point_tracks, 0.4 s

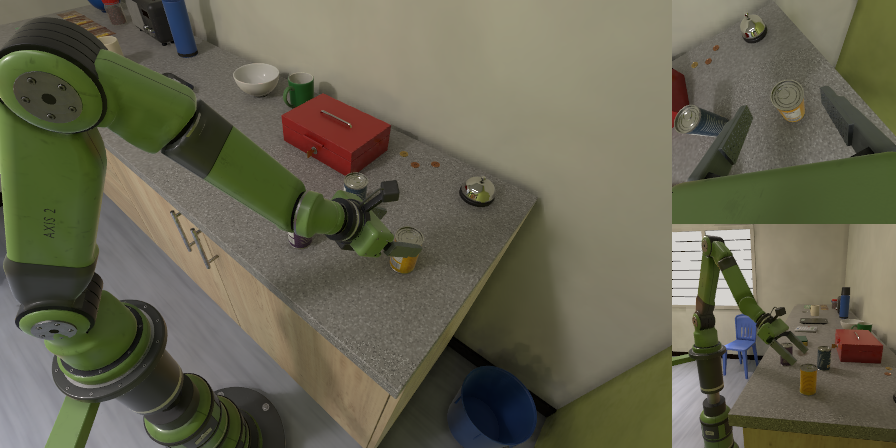R 110 13 638, 66 12 74, 51 65 -57, 92. Camera 603, 2 -67 -74
0: (354.3, 221.8, 0.550)
1: (377.5, 210.8, 0.670)
2: (415.2, 251.5, 0.607)

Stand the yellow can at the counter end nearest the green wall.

0: (371.8, 237.1, 0.603)
1: (390.4, 224.3, 0.723)
2: (426.3, 263.0, 0.660)
